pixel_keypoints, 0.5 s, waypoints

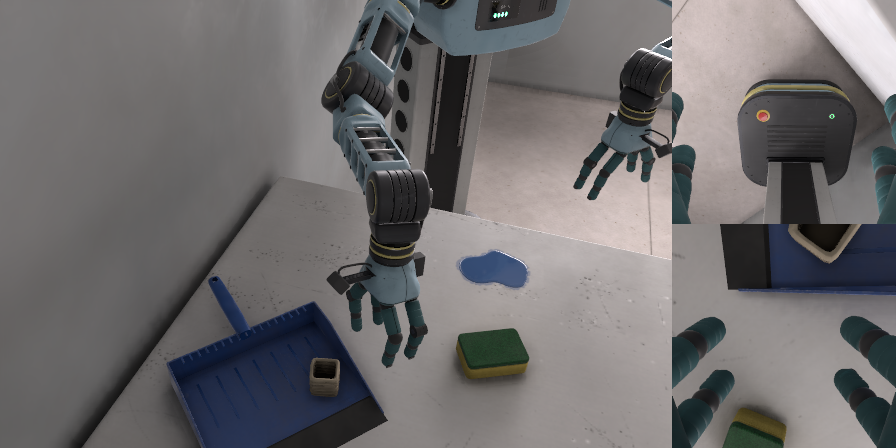R 66 158 900, -5 88 48, -48 -44 76, 66, tips 19 -41 131, 19 40 131, -19 41 131, -19 -41 131. L 529 -85 1214, 0 77 64, -90 27 -33, 112, tips 19 66 131, 19 -66 131, -19 -66 131, -19 66 131. Camera 789, 0 -77 -64

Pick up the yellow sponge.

R643558502659688515636604532t500490500i500512500m500511500r500489500 L793351500747445500799420500
